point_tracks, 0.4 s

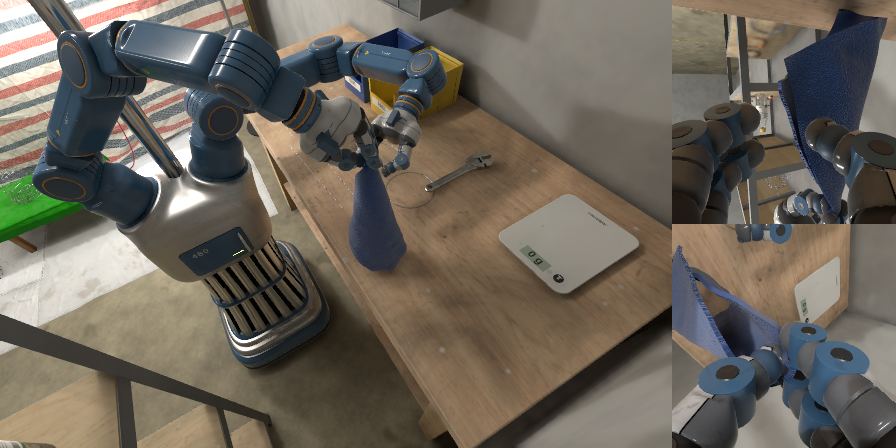R 49 -112 524, 75 36 56, 66 -49 -57, 0, tips 0 -7 116, 18 6 119, -17 7 119. L 90 -131 685, -48 87 -2, 78 42 -46, 29, tips 0 27 116, 15 -25 117, -15 -25 117. Camera 642, -14 -59 -80
0: (306.3, 113.6, 0.458)
1: (360.7, 157.9, 0.530)
2: (369.5, 150.4, 0.519)
3: (0.000, -0.007, 0.116)
4: (0.018, 0.006, 0.119)
5: (-0.017, 0.007, 0.119)
10: (404.3, 112.5, 0.688)
11: (387.2, 165.3, 0.674)
12: (367.7, 157.6, 0.697)
13: (0.000, 0.027, 0.116)
14: (0.015, -0.025, 0.117)
15: (-0.015, -0.025, 0.117)

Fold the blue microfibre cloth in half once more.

0: (306.3, 113.7, 0.458)
1: (360.7, 158.0, 0.530)
2: (369.4, 150.5, 0.519)
3: (0.000, 0.008, 0.105)
4: (0.015, -0.005, 0.112)
5: (-0.015, -0.004, 0.112)
10: (402.3, 115.0, 0.691)
11: (385.6, 167.6, 0.676)
12: (365.8, 159.6, 0.698)
